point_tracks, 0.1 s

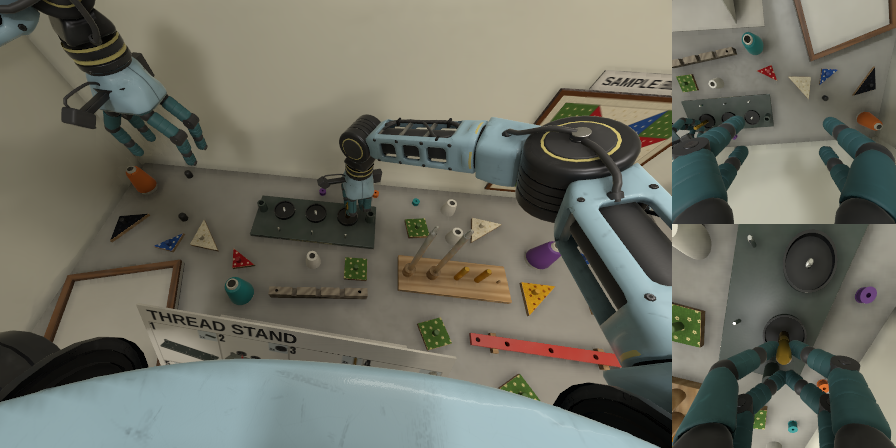R 50 -46 680, 0 51 86, -20 -84 50, 7, tips 19 -12 130, 19 12 130, -19 6 130, -19 -3 130. L -281 -131 439, 0 51 86, -98 -18 11, 80, tips 18 48 131, 19 -48 131, -19 -49 131, -19 48 131. Base. Head 5 59. Camera 622, 0 -51 -86
0: (357.4, 174.2, 0.577)
1: (355.4, 209.6, 0.673)
2: (352.9, 201.2, 0.686)
3: (0.019, -0.012, 0.130)
4: (0.019, 0.012, 0.130)
5: (-0.019, 0.006, 0.130)
6: (-0.019, -0.003, 0.130)
10: (115.2, 73.1, 0.336)
11: (140.3, 140.7, 0.444)
12: (194.6, 149.4, 0.433)
13: (0.018, 0.048, 0.131)
14: (0.019, -0.048, 0.131)
15: (-0.019, -0.049, 0.131)
16: (-0.019, 0.048, 0.131)
base: (0.000, 0.000, 0.000)
head: (0.085, 1.028)

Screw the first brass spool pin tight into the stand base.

0: (358.0, 175.3, 0.574)
1: (354.7, 209.7, 0.672)
2: (354.5, 203.3, 0.682)
3: (0.019, 0.012, 0.117)
4: (0.019, -0.023, 0.105)
5: (-0.019, -0.028, 0.104)
6: (-0.019, 0.031, 0.102)
10: (115.4, 73.0, 0.336)
11: (140.3, 140.6, 0.444)
12: (194.9, 149.4, 0.433)
15: (-0.019, -0.048, 0.131)
base: (0.000, 0.000, -0.001)
